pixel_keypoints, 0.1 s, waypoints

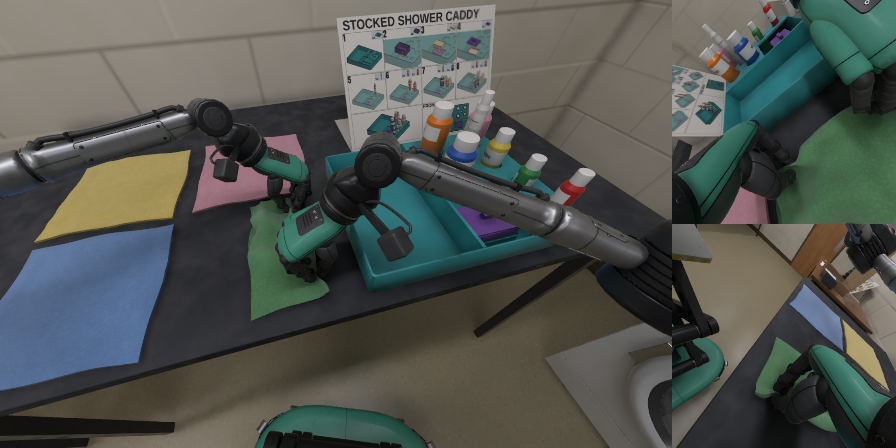R -43 83 405, 2 64 76, -97 21 -15, 1, tips 16 30 124, 21 46 124, 7 46 125, -13 47 122, -27 49 110. L -89 -37 516, -4 65 76, -97 17 -19, 3, tips 15 -31 124, 20 -49 125, 4 -49 124, -13 -47 121, -28 -49 109. Base. Head 6 37. Camera 388, -2 -64 -76

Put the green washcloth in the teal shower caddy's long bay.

R465506502479572500469574501t503530488i498484492m497492495r500501500l500501500 L446402497450475499458474496t503469488i499518491m501509496r500500500l500500500 B500501500 E495499
